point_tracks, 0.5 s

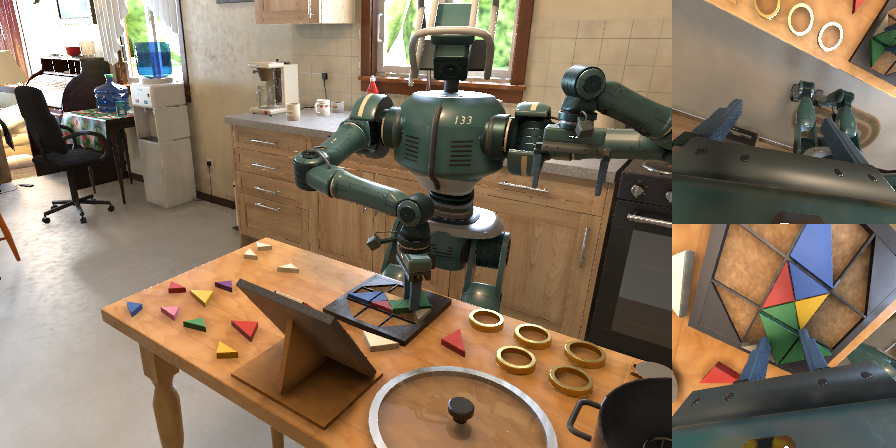R 165 165 1108, 1 93 36, -12 -36 93, 41. L 479 -80 1049, 1 93 36, -89 -16 43, 110. Base. Camera 590, -1 -93 -36
0: (412.7, 248.3, 1.064)
1: (413.9, 305.2, 1.080)
2: (406.7, 291.5, 1.136)
10: (574.5, 127.0, 1.006)
11: (532.1, 180.8, 1.078)
12: (599.8, 188.8, 1.021)
base: (0.000, 0.000, 0.000)

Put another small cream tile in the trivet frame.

0: (412.8, 247.9, 1.064)
1: (414.2, 305.3, 1.077)
2: (406.5, 290.7, 1.137)
